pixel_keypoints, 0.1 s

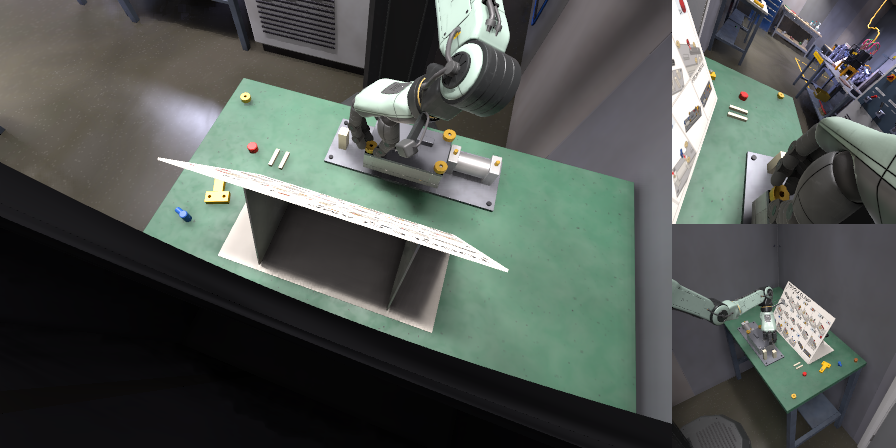R 70 -156 621, -1 38 92, -68 -68 27, 15, tips 19 39 148, 30 71 149, 8 73 150, -13 52 67. Base. Camera 1405, -1 -40 -92

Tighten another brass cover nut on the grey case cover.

R542311501538385503531374498t502522493i499492497m499490496r500500500
